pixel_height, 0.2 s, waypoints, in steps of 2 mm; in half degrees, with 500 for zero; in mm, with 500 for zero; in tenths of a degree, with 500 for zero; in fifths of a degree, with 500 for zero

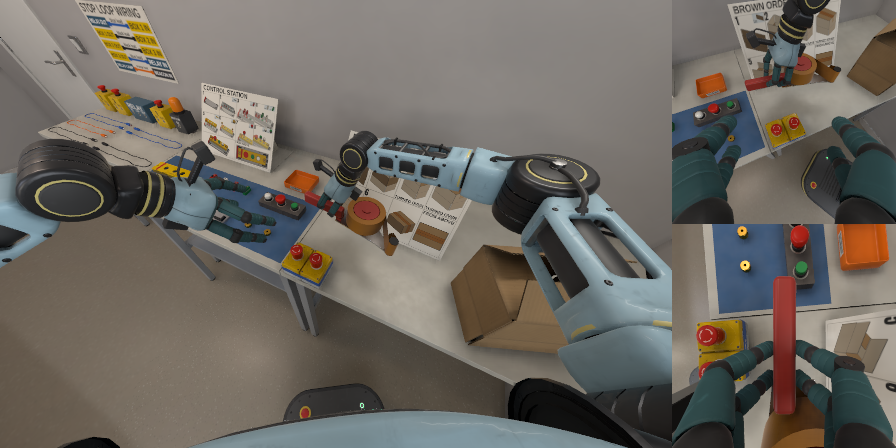R -17 472 461, -31 93 18, 50 0 86, 15, tips 18 -15 129, 19 16 131, -19 15 130, -19 -16 130. L -165 310 289, 54 71 46, 65 -1 -76, 98, tips 18 58 131, 19 -57 131, -19 -57 131, -19 58 131. Base. Head -6 50. Camera 1486, 0 77 64, 100 0 0

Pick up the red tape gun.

R328189540499499498485t500530482i500456466m500457467r500543467 L248211588500500500499t500500501i500500500m500500500r500500500 B500500500
